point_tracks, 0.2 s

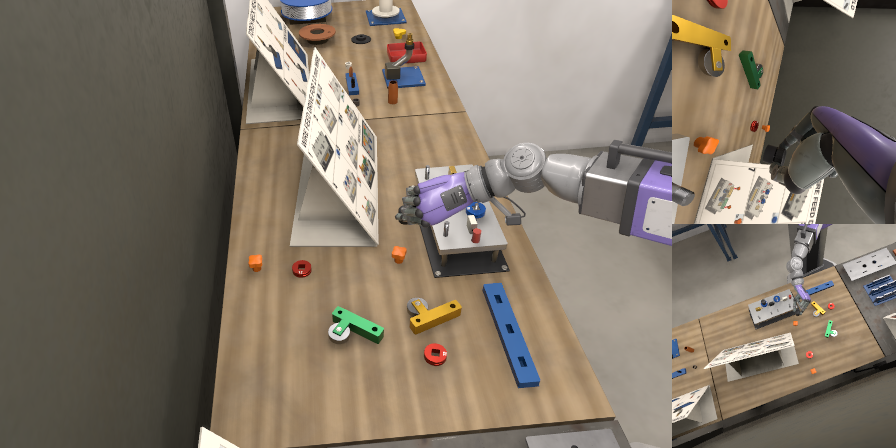R 134 -22 1036, -52 3 85, -75 45 -48, 5, tips 15 29 122, 15 65 123, 7 32 70, -8 28 64, -17 31 57. Base. Camera 834, -5 -74 -67
0: (451.6, 207.7, 0.934)
1: (411.2, 208.4, 1.042)
2: (402.1, 214.3, 1.030)
3: (0.015, 0.029, 0.122)
4: (0.015, 0.065, 0.123)
5: (0.007, 0.032, 0.070)
6: (-0.008, 0.028, 0.064)
7: (-0.017, 0.031, 0.057)
base: (0.000, 0.000, 0.000)

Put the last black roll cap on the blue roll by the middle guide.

0: (465.3, 197.4, 0.947)
1: (419.7, 201.9, 1.050)
2: (413.2, 207.0, 1.039)
3: (0.016, 0.039, 0.119)
4: (0.016, 0.056, 0.121)
5: (0.007, 0.032, 0.071)
6: (-0.008, 0.028, 0.063)
7: (-0.016, 0.031, 0.058)
